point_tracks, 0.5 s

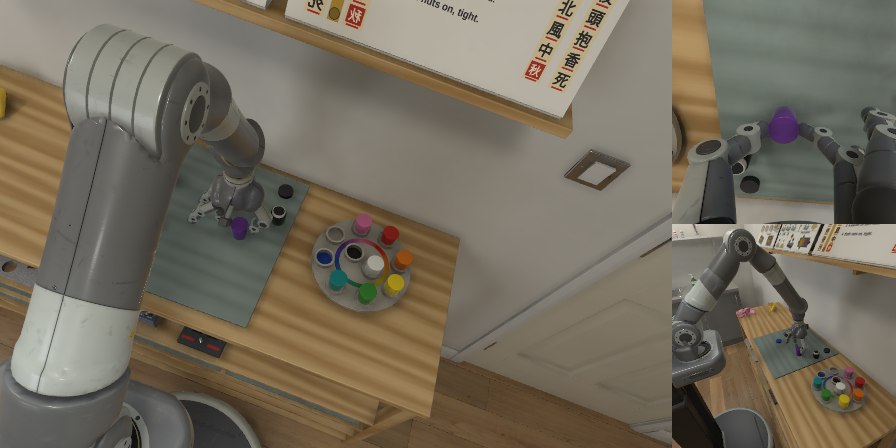R -234 -3 1002, -18 54 82, -95 -31 -1, 35, tips 0 -31 175, 30 106 170, 0 28 177, -30 106 171. Base. Camera 926, 19 -53 -82
0: (238.0, 192.3, 0.903)
1: (249.5, 225.4, 1.002)
2: (227.6, 218.4, 1.001)
3: (0.000, -0.031, 0.175)
4: (0.030, 0.106, 0.170)
5: (0.000, 0.028, 0.177)
6: (-0.030, 0.106, 0.171)
base: (0.000, 0.000, 0.000)

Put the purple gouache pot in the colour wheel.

0: (237.9, 189.8, 0.894)
1: (246.6, 222.5, 0.993)
2: (230.4, 217.3, 0.993)
3: (0.000, -0.018, 0.171)
4: (0.030, 0.095, 0.176)
5: (0.000, 0.009, 0.171)
6: (-0.030, 0.102, 0.173)
